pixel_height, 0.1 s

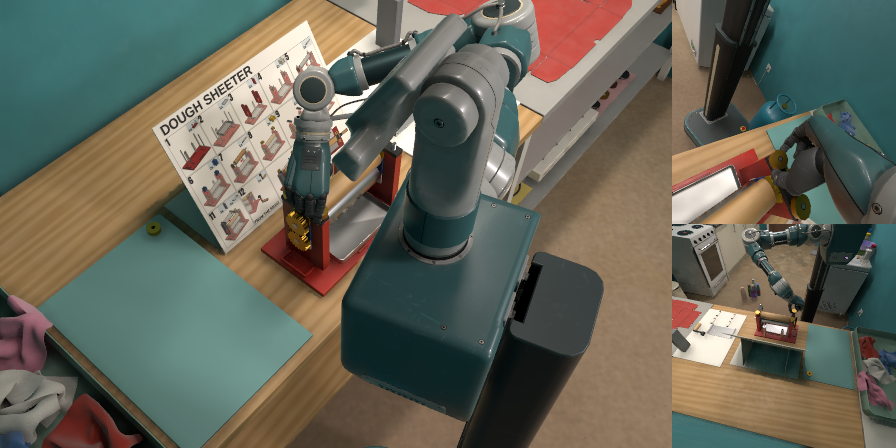R -27 1027 809, 0 100 0, -10 0 -100, 16, tips 14 24 124, 15 67 125, 6 45 69, -10 41 62, -22 41 56. Base. Camera 1220, 0 80 60, 100 0 0

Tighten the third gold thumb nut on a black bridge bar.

R318209193500500500503t496498500i506502500m500500499r500500500l500500500 B500500500
